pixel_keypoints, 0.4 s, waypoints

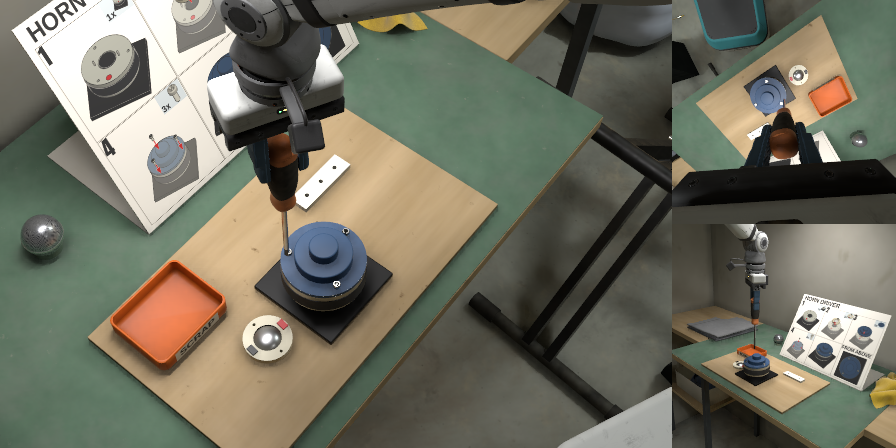R -53 -60 908, -1 54 84, -91 34 -23, 29. Camera 1014, 1 -54 -84

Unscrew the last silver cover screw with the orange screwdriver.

R439256514454388504435376521
